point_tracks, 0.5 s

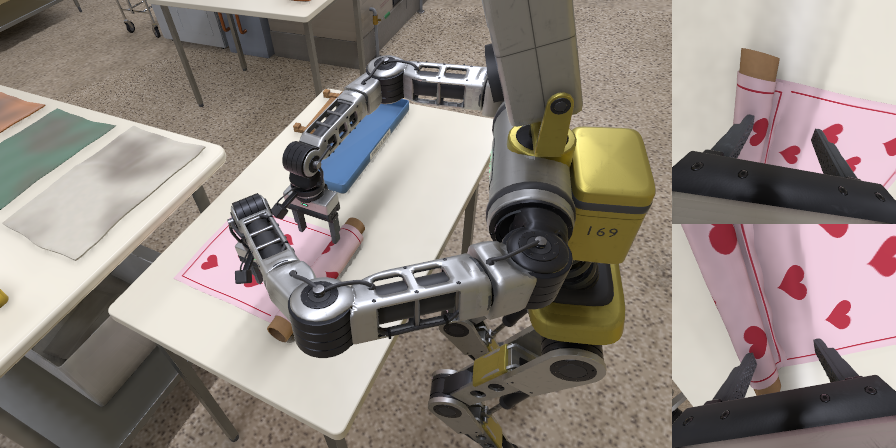R -39 17 1095, 13 69 71, -85 -28 44, 80. L -123 126 1005, 13 69 71, -85 -29 43, 80. Base. Camera 1668, -13 -69 -71
0: (308.6, 191.5, 1.010)
1: (336.5, 236.9, 1.074)
2: (299.6, 224.1, 1.117)
10: (262.4, 245.7, 0.919)
11: (257.3, 275.4, 1.026)
12: (295.8, 291.8, 0.983)
base: (0.000, 0.000, 0.000)

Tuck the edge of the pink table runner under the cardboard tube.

0: (309.9, 191.9, 1.008)
1: (337.7, 237.4, 1.072)
2: (300.7, 224.5, 1.116)
10: (263.8, 246.2, 0.918)
11: (258.4, 275.9, 1.025)
12: (297.1, 292.4, 0.982)
